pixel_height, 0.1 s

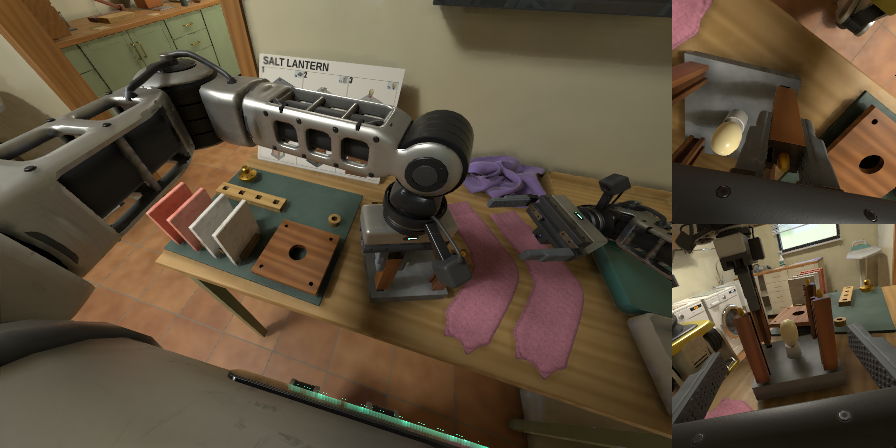R 326 330 253, -100 1 -4, -4 0 100, 110. L 90 333 179, 0 100 0, -100 0 -6, 23. Base. Head 14 52. Camera 472, 0 79 62, 100 0 0

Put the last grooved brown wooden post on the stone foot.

R510225142 L389262139499500500477 B500500500
